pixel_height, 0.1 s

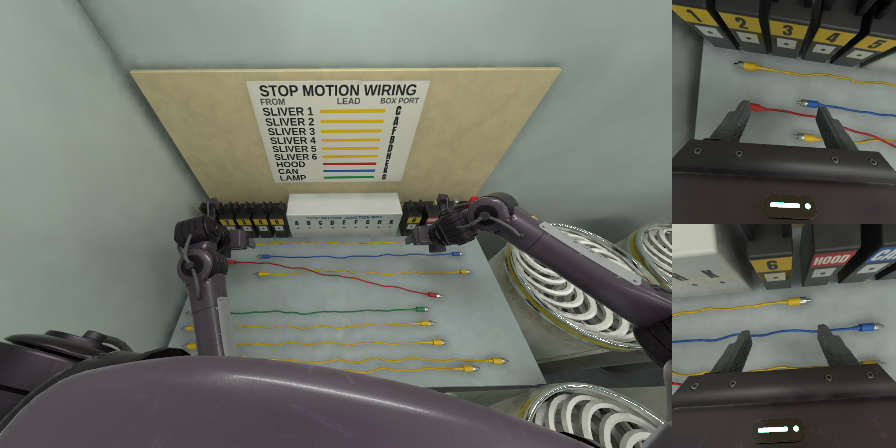R 270 586 389, 0 91 42, 100 -1 2, 80. L -298 573 364, -3 91 42, 100 0 7, 80. Base. Head 10 52. Camera 682, 0 79 61, 100 0 0

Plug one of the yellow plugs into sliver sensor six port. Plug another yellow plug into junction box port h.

R421240097 L235242109502499503500 B500500500
